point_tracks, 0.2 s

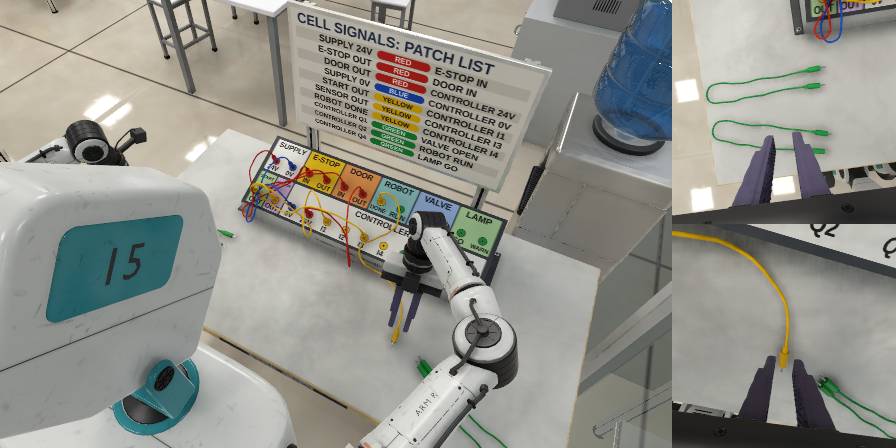R 145 225 1014, -15 85 51, 93 30 -22, 23. L -431 -23 1033, 8 49 87, 88 37 -29, 23. Base. Camera 981, 0 -62 -79
0: (411.0, 280.3, 0.953)
1: (389.6, 318.3, 1.019)
2: (407.8, 324.9, 1.009)
10: (124.2, 183.8, 0.929)
11: (156.6, 216.5, 1.027)
12: (142.3, 209.7, 1.039)
base: (0.000, 0.000, 0.000)

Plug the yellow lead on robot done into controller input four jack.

0: (408.8, 286.5, 0.965)
1: (387.9, 324.2, 1.029)
2: (406.0, 330.6, 1.020)
10: (124.3, 183.8, 0.929)
11: (156.7, 216.5, 1.027)
12: (142.4, 209.7, 1.039)
